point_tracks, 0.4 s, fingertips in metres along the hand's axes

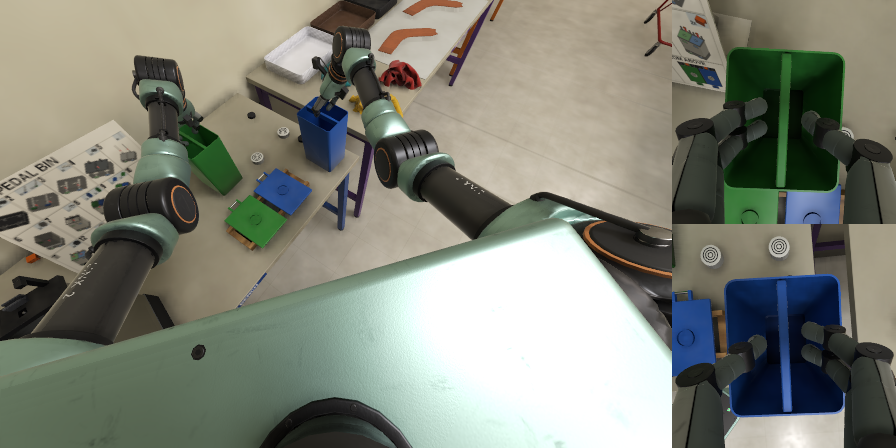R -46 -380 738, -35 14 93, 60 -73 33, 32, tips 0 -25 145, 12 24 146, -12 24 146. L -457 -275 692, -36 16 92, 56 -75 35, 31, tips 0 25 146, 12 -23 146, -12 -24 147. Base. Camera 749, 0 -41 -91
0: (333.5, 81.3, 0.627)
1: (316.1, 112.1, 0.730)
2: (325.8, 103.3, 0.747)
3 thumb: (0.000, -0.025, 0.145)
4 index: (0.012, 0.024, 0.146)
5 middle: (-0.012, 0.024, 0.146)
10: (175.7, 109.7, 0.582)
11: (193.6, 129.0, 0.701)
12: (180.6, 139.2, 0.683)
13 thumb: (0.000, 0.025, 0.146)
14 index: (0.012, -0.023, 0.146)
15 middle: (-0.012, -0.024, 0.147)
base: (0.000, 0.000, 0.000)

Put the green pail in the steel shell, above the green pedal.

0: (333.6, 87.2, 0.642)
1: (316.8, 117.0, 0.745)
2: (326.4, 108.2, 0.763)
3 thumb: (0.000, -0.025, 0.146)
10: (180.2, 115.5, 0.597)
11: (197.4, 133.5, 0.717)
12: (184.7, 143.7, 0.699)
13 thumb: (0.000, 0.025, 0.145)
14 index: (0.012, -0.024, 0.146)
15 middle: (-0.012, -0.023, 0.147)
base: (0.000, 0.000, -0.001)
